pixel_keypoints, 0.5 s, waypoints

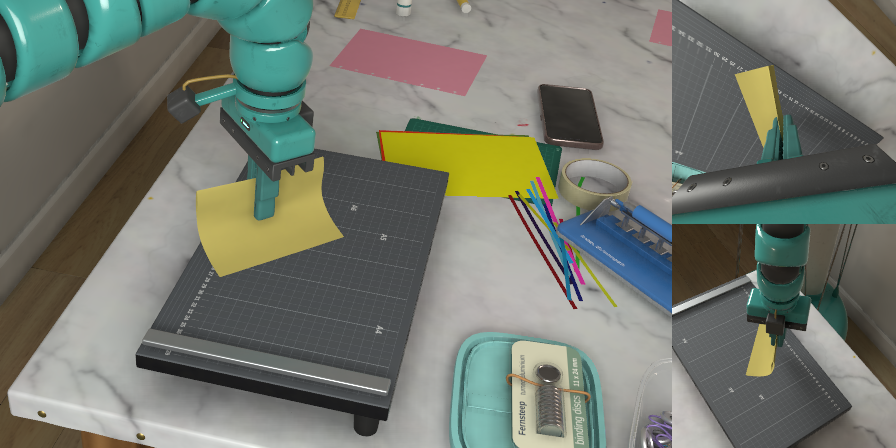R -78 -21 1041, -10 78 62, -53 -57 63, 2. Camera 1428, 7 -81 -58

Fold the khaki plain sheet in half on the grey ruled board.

R456324455433450480422419477
